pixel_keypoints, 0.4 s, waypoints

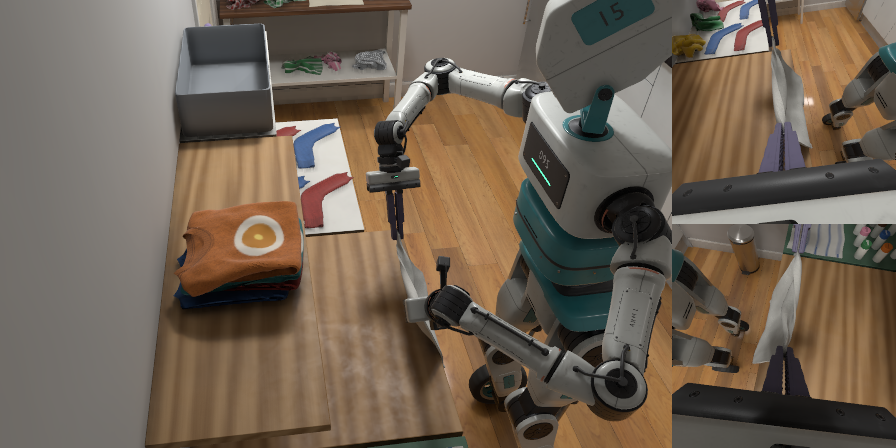R 157 27 1583, 10 97 20, -99 12 -10, 5. L 194 191 1395, -8 15 98, 99 -11 10, 4. Base. Camera 2006, 0 -75 -66

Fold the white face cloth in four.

R542458508551525508544527508 L581636510574635509567637510
